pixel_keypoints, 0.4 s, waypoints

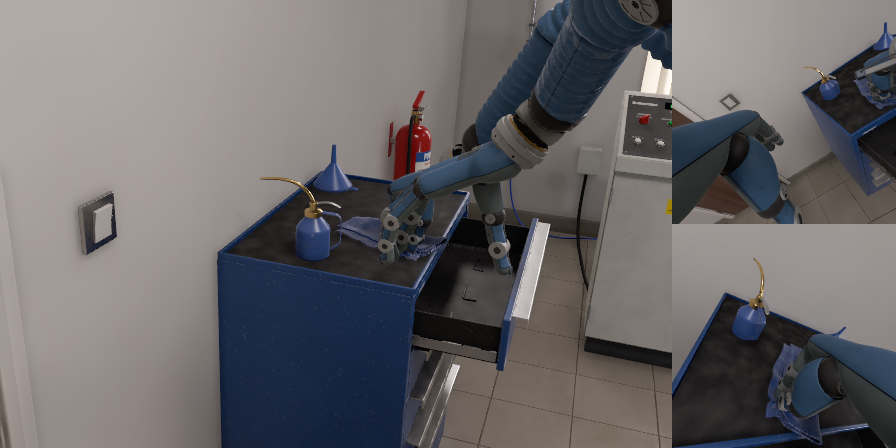R 168 43 1708, -6 92 40, -69 -33 65, 0, tips 26 67 198, 37 82 201, 7 82 200, -22 81 194. L 190 50 1244, -4 93 37, 94 16 -30, 154, tips 26 17 196, 37 -167 198, 7 -168 200, -22 -169 194. Camera 840, 4 -93 -37

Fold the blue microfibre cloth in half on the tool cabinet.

R577439494577514493568509496t502516495i499488496m501496498r500500500 L617443500
